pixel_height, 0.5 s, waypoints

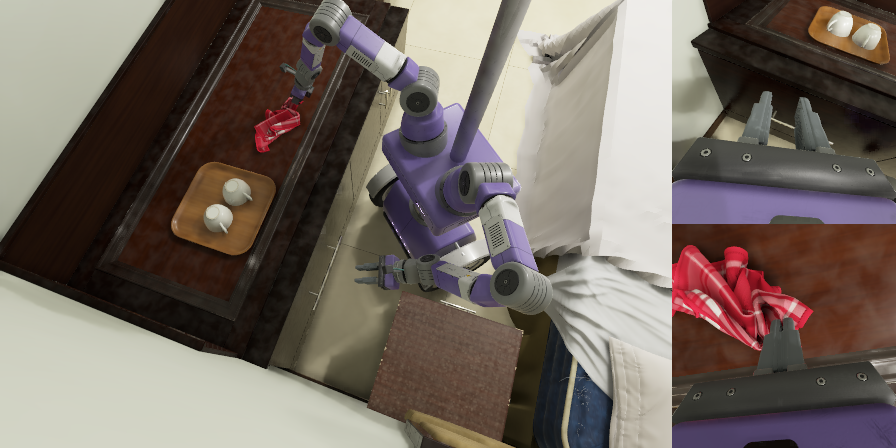R -271 1282 1058, -38 91 14, 35 0 94, 2. L -27 1205 312, -90 44 7, 8 0 100, 30. Camera 1478, -8 93 37, 100 8 0

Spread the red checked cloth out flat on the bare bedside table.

R295100236494508500501 L359274273
